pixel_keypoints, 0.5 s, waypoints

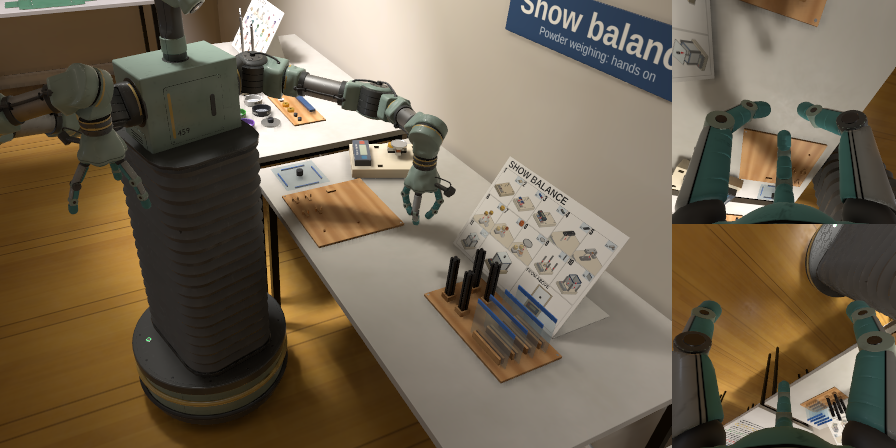R -469 -62 1221, -2 82 58, 77 -36 53, 142, tips 0 -82 147, 71 41 147, -71 41 147. L 218 -24 1537, -2 82 58, -34 54 -77, 36, tips 0 26 146, 23 -13 147, -23 -13 146. Base. Camera 1029, 2 -82 -58

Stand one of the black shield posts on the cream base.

R266379500 L586426500t500500500i500500499m500500500 B604482501
